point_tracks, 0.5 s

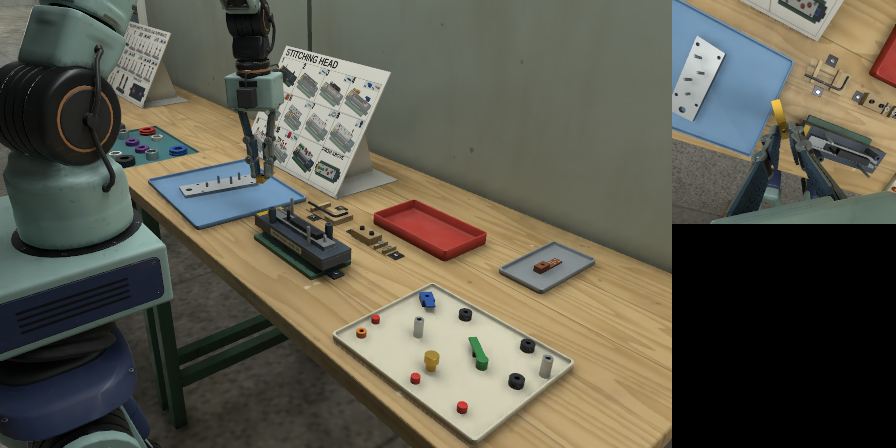R -148 -113 1137, 3 91 41, 97 7 -24, 15. Base. Camera 522, 1 -90 -45
0: (255.5, 106.1, 1.089)
1: (252.6, 165.7, 1.142)
2: (269.0, 166.6, 1.133)
base: (0.000, 0.000, 0.000)

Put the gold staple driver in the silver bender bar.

0: (274.0, 115.4, 1.017)
1: (269.3, 179.6, 1.063)
2: (284.9, 177.1, 1.074)
